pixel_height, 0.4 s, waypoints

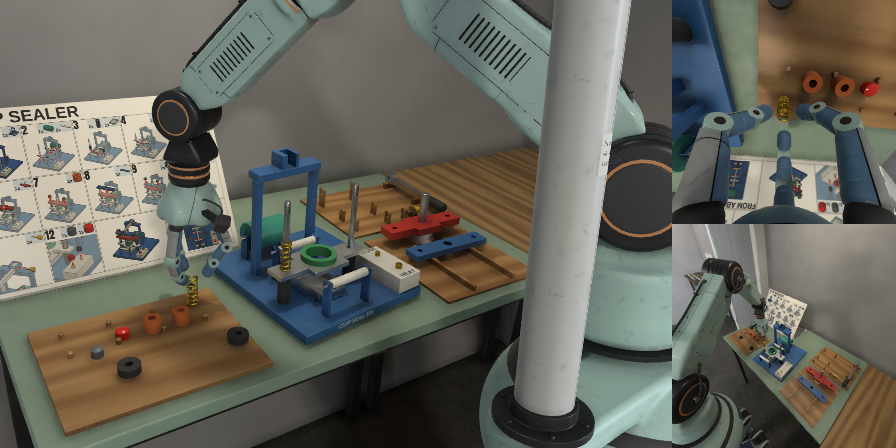R -188 500 859, 0 100 0, -98 0 -20, 32, tips 0 -24 146, 21 12 146, -21 12 146. Base. Camera 571, 3 43 90, 100 -7 0

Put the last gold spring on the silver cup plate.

R190279052500500499501t500500500i500500500m500500500 B500500500
